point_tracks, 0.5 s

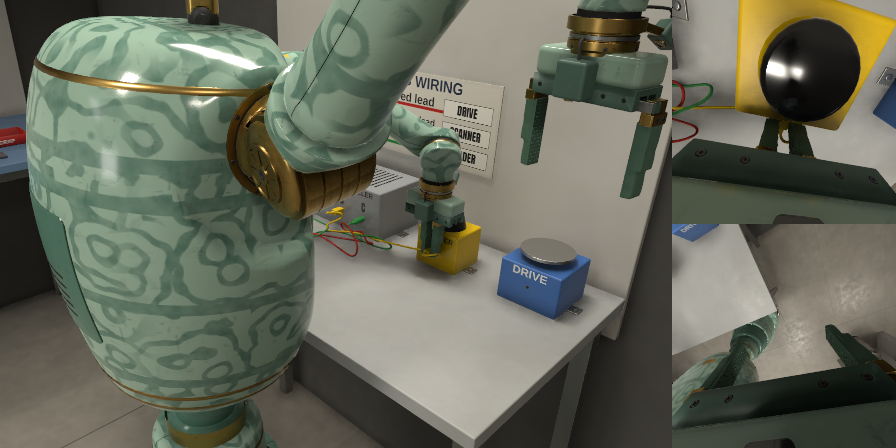R 255 -59 596, -1 91 42, 56 35 -75, 110. L 195 51 1166, -2 91 41, 69 31 -65, 14. Base. Camera 584, 1 -91 -42
0: (600.2, 49.1, 0.546)
1: (526.3, 151.1, 0.645)
2: (635.7, 185.6, 0.547)
10: (434.8, 193.6, 1.117)
11: (436.0, 250.6, 1.155)
12: (422.9, 245.1, 1.177)
base: (0.000, 0.000, 0.000)

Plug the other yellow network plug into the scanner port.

0: (600.8, 49.2, 0.547)
1: (526.8, 151.1, 0.646)
2: (636.1, 185.6, 0.548)
10: (437.0, 192.6, 1.122)
11: (435.8, 248.1, 1.166)
12: (428.1, 244.8, 1.179)
